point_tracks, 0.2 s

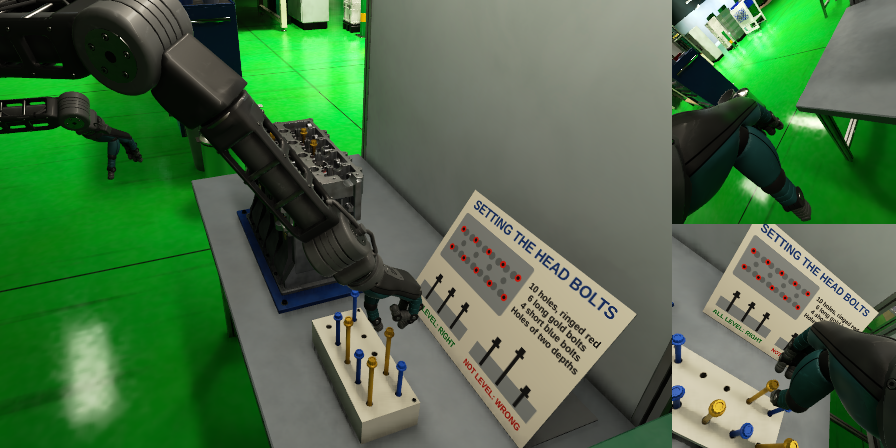R 90 165 843, -1 84 54, 93 -19 31, 23, tips 15 28 124, 24 66 125, 6 66 125, -10 40 66. L -596 -162 1404, 0 84 54, -31 51 -80, 96, tips 15 12 123, 21 -106 124, 4 -106 125, -13 -107 122. Camera 782, 0 -84 -54
0: (393.1, 263.5, 0.778)
1: (376.8, 323.4, 0.836)
2: (399.6, 316.9, 0.849)
3: (0.015, 0.028, 0.124)
4: (0.024, 0.066, 0.125)
5: (0.006, 0.066, 0.125)
6: (-0.010, 0.040, 0.066)
10: (114.0, 125.1, 1.340)
11: (110.1, 174.3, 1.358)
12: (137.0, 157.2, 1.451)
13: (0.015, 0.012, 0.123)
14: (0.021, -0.106, 0.124)
15: (0.004, -0.106, 0.125)
16: (-0.013, -0.107, 0.122)

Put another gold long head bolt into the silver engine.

0: (392.7, 271.6, 0.788)
1: (376.8, 330.4, 0.846)
2: (399.5, 323.8, 0.859)
5: (0.007, 0.067, 0.126)
10: (114.1, 125.1, 1.340)
11: (110.1, 174.3, 1.358)
12: (137.1, 157.2, 1.451)
